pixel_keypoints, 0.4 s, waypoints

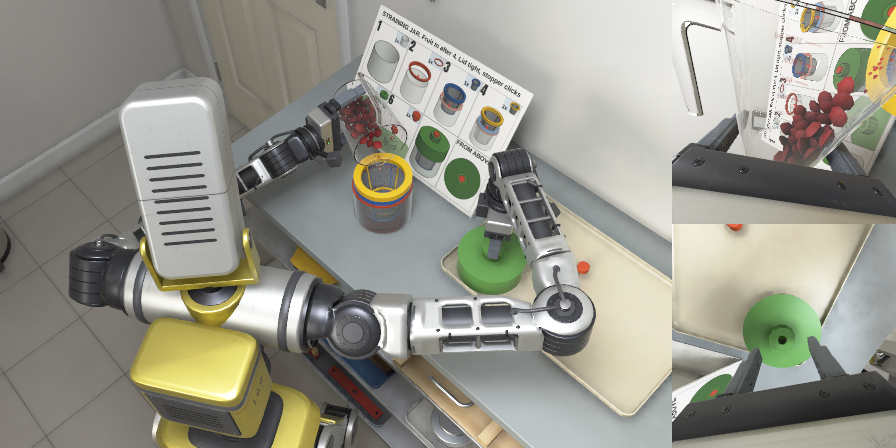R 311 27 1330, 7 58 81, -27 79 -55, 64. L 53 -239 1419, 79 -54 29, 5 53 85, 100. Base. Camera 1229, -7 -58 -81

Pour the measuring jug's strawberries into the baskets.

R666463500661494500655546500 L478369498524350494524300501 B500500500
